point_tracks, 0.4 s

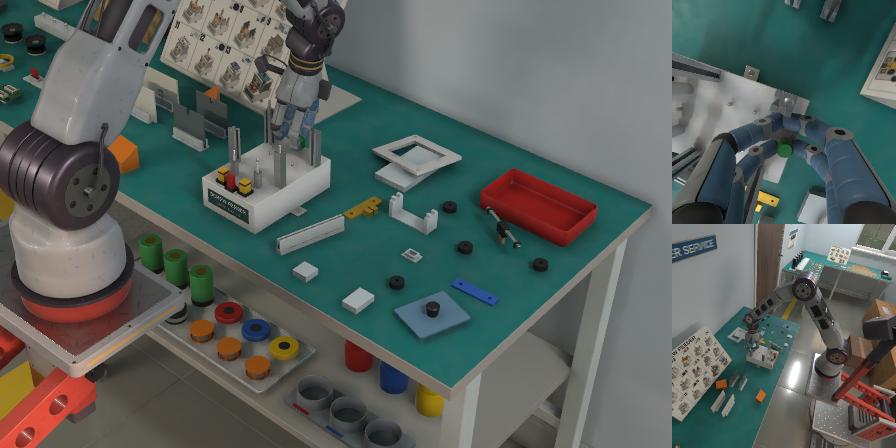R -82 -159 1920, -19 75 64, 35 -56 75, 0, tips 18 -6 143, 18 5 142, -18 15 146, -18 -14 146. Base. Camera 1100, 2 -80 -59
0: (301.0, 79.9, 1.843)
1: (287.6, 137.9, 1.912)
2: (291.8, 132.4, 1.928)
3: (0.018, -0.006, 0.143)
4: (0.018, 0.005, 0.142)
5: (-0.018, 0.015, 0.146)
6: (-0.018, -0.014, 0.146)
base: (0.000, 0.000, 0.000)

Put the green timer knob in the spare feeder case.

0: (301.0, 82.9, 1.847)
1: (287.7, 140.7, 1.916)
2: (291.9, 135.2, 1.931)
3: (0.018, 0.001, 0.139)
4: (0.018, -0.007, 0.136)
5: (-0.018, -0.007, 0.135)
6: (-0.018, 0.010, 0.134)
